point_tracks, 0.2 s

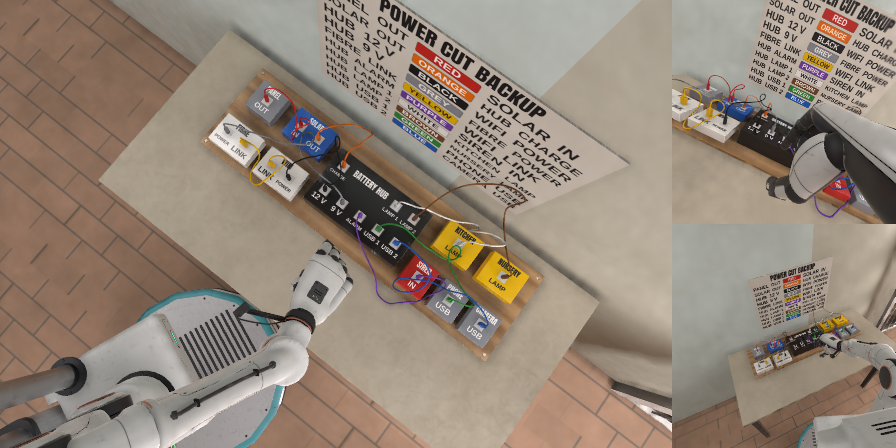R -48 86 1115, -3 -20 98, 59 -80 -14, 38, tips 21 23 177, 21 103 178, 9 62 105, -14 57 94, -30 55 85. Base. Camera 1277, 0 -15 -99
0: (314.3, 274.4, 0.997)
1: (308.0, 268.5, 1.119)
2: (322.1, 249.5, 1.111)
3: (0.021, 0.023, 0.177)
4: (0.021, 0.103, 0.178)
5: (0.009, 0.062, 0.105)
6: (-0.014, 0.057, 0.094)
7: (-0.030, 0.055, 0.085)
base: (0.000, 0.000, 0.000)

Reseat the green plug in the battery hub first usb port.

0: (315.2, 272.5, 0.995)
1: (314.8, 265.9, 1.117)
2: (323.2, 250.3, 1.109)
3: (0.021, 0.034, 0.177)
4: (0.021, 0.093, 0.178)
5: (0.009, 0.062, 0.106)
7: (-0.030, 0.056, 0.084)
